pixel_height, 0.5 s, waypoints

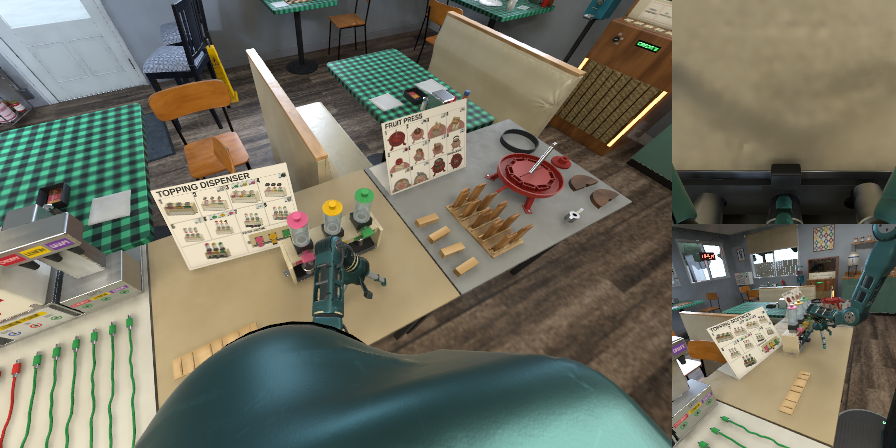R 51 831 339, -1 100 3, -100 -1 7, 148, tips 0 -109 135, 94 54 138, -94 54 137. Base. Head -25 55. Camera 847, 0 82 57, 100 0 0

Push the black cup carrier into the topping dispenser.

R356283023t500500500i500501500m500501500 B500500500
